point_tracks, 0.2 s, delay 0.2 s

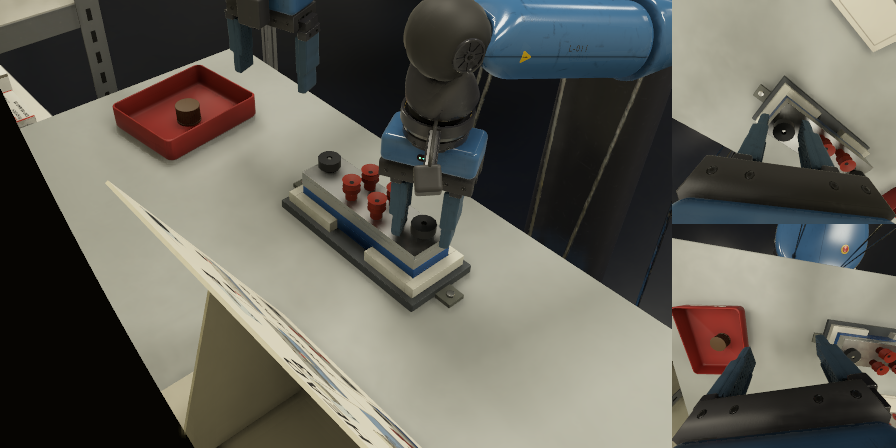R -77 -194 933, -1 74 67, 86 34 -38, 85. L 94 2 797, -1 74 67, -93 -25 26, 42. Base. Camera 608, 1 -74 -67
0: (268.5, -23.6, 0.852)
1: (239.8, 57.7, 0.952)
2: (309.1, 80.0, 0.913)
10: (434.1, 133.1, 0.716)
11: (394.9, 217.7, 0.805)
12: (450.7, 232.4, 0.789)
base: (0.000, 0.000, 0.000)

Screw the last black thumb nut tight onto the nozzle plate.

10: (434.8, 132.7, 0.716)
11: (394.6, 226.9, 0.794)
12: (451.3, 222.6, 0.800)
